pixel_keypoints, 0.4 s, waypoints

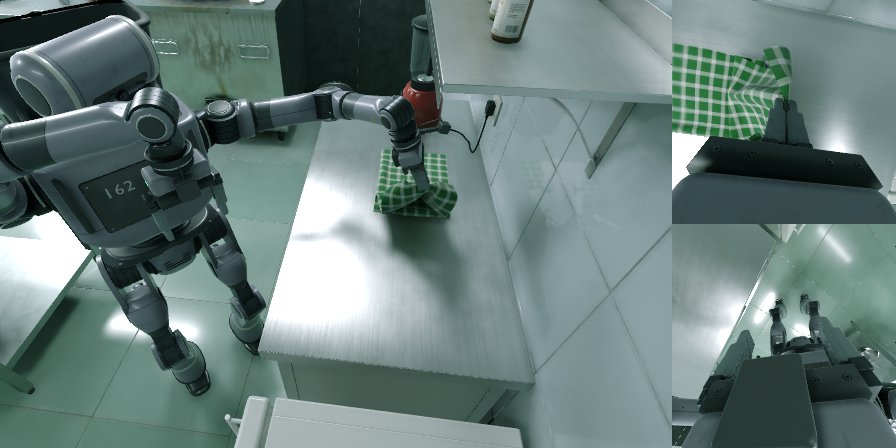R -256 -10 685, 1 69 72, -79 45 -42, 94. L 224 -105 967, 42 68 60, -17 71 -68, 6. Camera 1704, -1 -69 -72

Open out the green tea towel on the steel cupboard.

L563475428582530433582522429
